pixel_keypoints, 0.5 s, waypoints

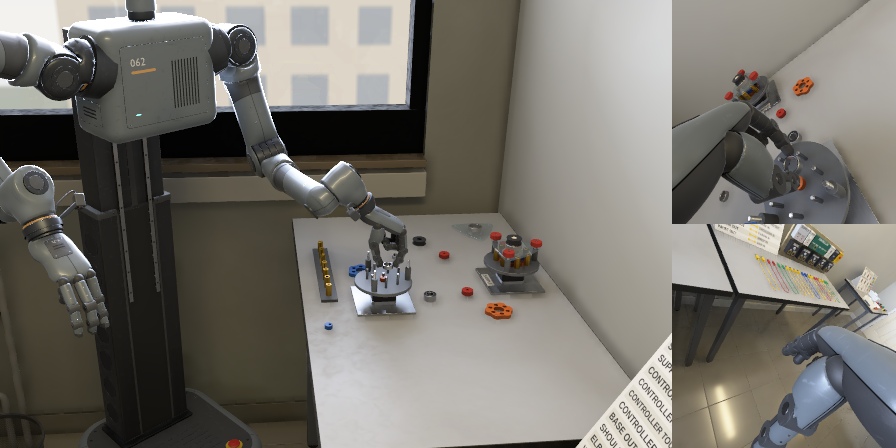R -439 147 1289, -1 92 40, 71 29 -64, 96, tips 17 -13 122, 29 106 123, 6 107 125, -18 107 121. L 119 84 1725, -1 92 40, -98 8 -19, 9, tips 16 -28 124, 25 -64 125, 6 -44 71, -13 -41 63. Base. Camera 883, 1 -92 -40

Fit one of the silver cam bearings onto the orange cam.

R236532500229608500262645500t500500500i500500500 L548487512542558513550556512t501498499i500502499m500500501r500500500 B500500500
